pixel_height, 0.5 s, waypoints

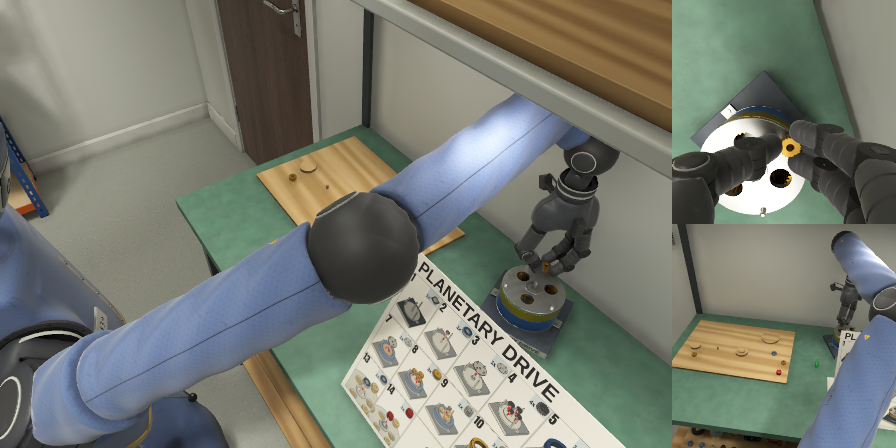R 380 734 619, 0 100 0, 99 0 14, 5, tips 0 -13 176, 15 14 177, -15 15 178. Base. Camera 844, -1 71 71, 100 2 0

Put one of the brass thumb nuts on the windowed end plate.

R543261109500568500495t500511495i500491497m500491496 B500500500
